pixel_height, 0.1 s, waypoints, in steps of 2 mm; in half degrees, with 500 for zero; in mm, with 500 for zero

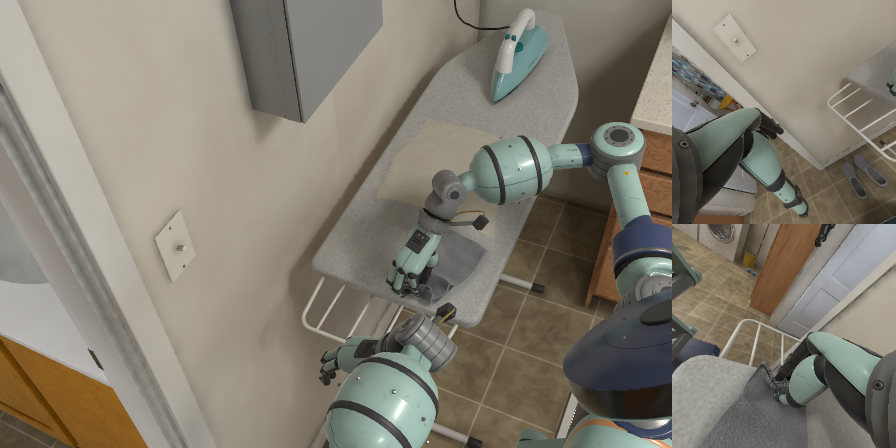R 65 1198 910, -1 100 1, -72 0 -70, 13, tips 14 32 124, 21 53 126, 4 67 124, -12 72 122. L -36 1036 607, 0 100 0, 89 0 -46, 96, tips 15 12 123, 21 -106 124, 4 -106 125, -13 -107 122. Camera 2097, -6 74 67, 100 8 0

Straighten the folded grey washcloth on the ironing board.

R417285451500500500487t504532486i498479490m500491497r500495499 L367379531
